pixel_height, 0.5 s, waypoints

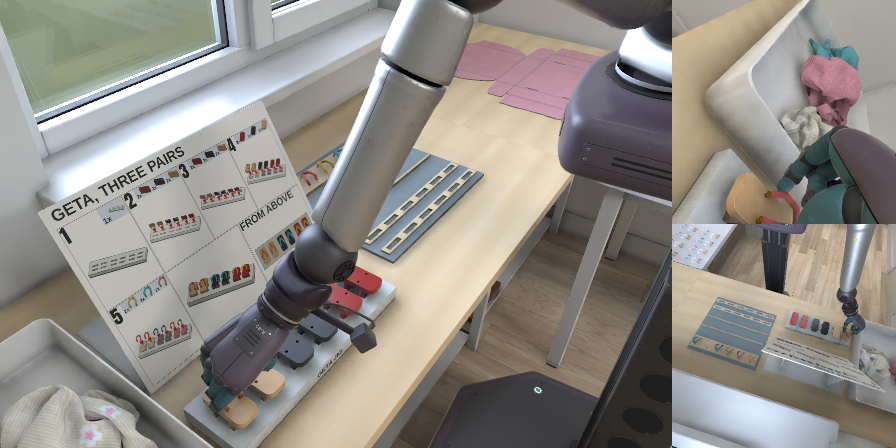R -137 634 450, -34 93 16, -58 -8 -81, 17, tips 14 24 125, 15 69 126, 6 44 69, -10 41 61, -21 40 55. Base. Camera 703, 0 61 79, 100 0 0

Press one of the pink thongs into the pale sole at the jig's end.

R230391073498500497485t501505499i501495499m500500500r500500500l500500500 B500500500
